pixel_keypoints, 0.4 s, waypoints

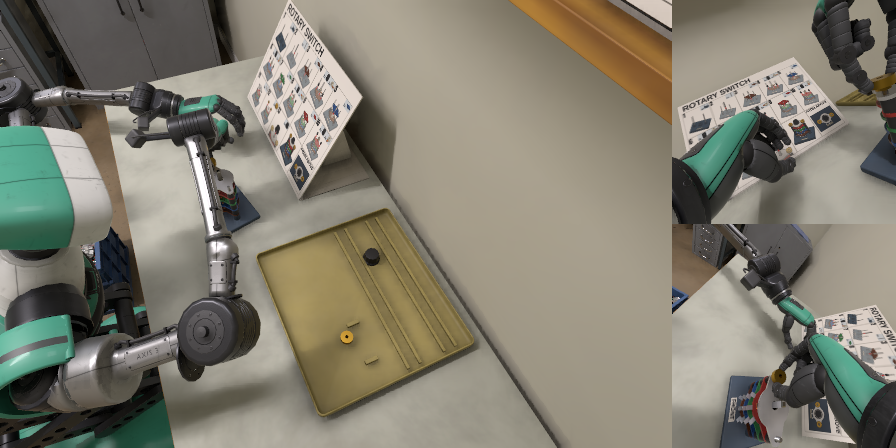R -273 -139 909, -1 53 84, -19 -83 52, 10, tips 14 28 124, 15 63 126, 7 44 67, -10 41 59, -21 41 53. L -252 -221 1039, 63 57 53, -78 47 42, 20, tips 15 -30 124, 21 -64 125, 4 -65 125, -12 -65 122, -27 -67 109. Base. Camera 806, 2 -58 -82

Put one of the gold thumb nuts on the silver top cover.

R359343503374410505374399499t501507499i501493498m500500500r500499500l500499500 L359313499392373501404358498t500499499i500500500m500501499r500500500 B500500500
